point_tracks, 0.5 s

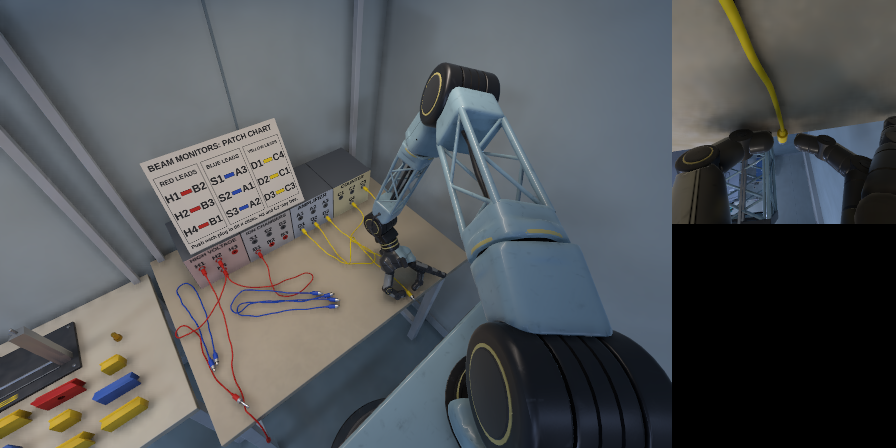R 253 235 1048, 40 89 24, 88 -44 19, 24, tips 0 -25 158, 30 125 157, 0 22 160, -30 125 157. Camera 952, 0 -67 -75
0: (396.3, 261.4, 1.019)
1: (403.1, 294.4, 1.043)
2: (413.7, 288.2, 1.052)
3: (0.000, -0.025, 0.158)
4: (0.030, 0.125, 0.157)
5: (0.000, 0.022, 0.160)
6: (-0.030, 0.125, 0.157)

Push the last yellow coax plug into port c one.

0: (395.6, 262.1, 1.023)
1: (402.6, 294.9, 1.048)
2: (413.1, 288.6, 1.056)
3: (0.000, -0.026, 0.159)
